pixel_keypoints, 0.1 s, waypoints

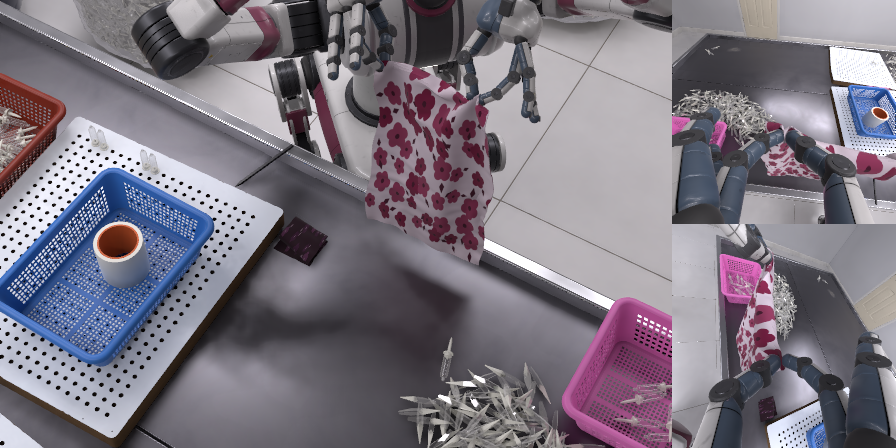R 66 -251 1636, 33 94 5, -63 26 -74, 0, tips 0 -12 144, 23 88 141, 0 5 147, -23 87 141. L 213 -193 1564, -38 92 6, -88 -38 30, 0, tips 0 11 145, 23 -78 145, 0 -7 147, -23 -83 143. Camera 1647, 0 -57 -82

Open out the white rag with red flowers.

R516146500t500512495i500502498m500480489r500500500 L674189500t500487494i500500500m500521490r500494496
